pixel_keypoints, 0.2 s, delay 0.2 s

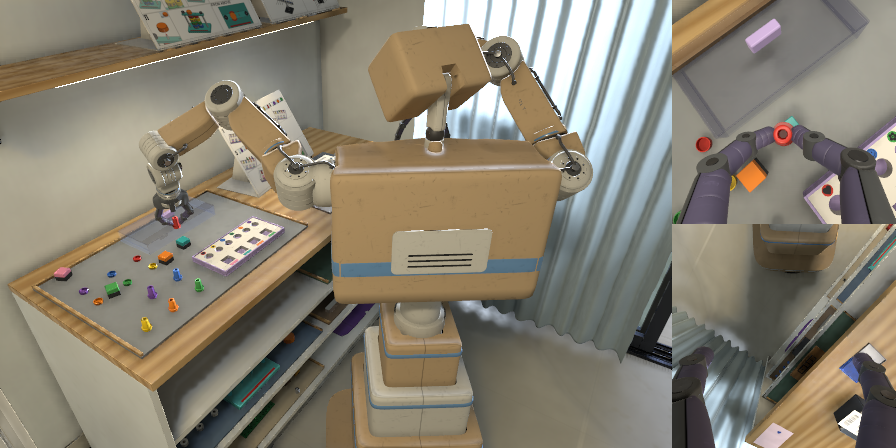R 247 -241 1339, 2 84 53, -100 3 -1, 126, tips 0 -74 146, 0 74 147. L -470 -9 1363, -17 52 84, 93 -20 31, 11, tips 0 13 145, 0 -14 146. Base. Camera 1600, -2 -84 -54

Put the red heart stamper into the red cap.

R588313500 L301484460311517462305519464t500485494i500522490 B500500500
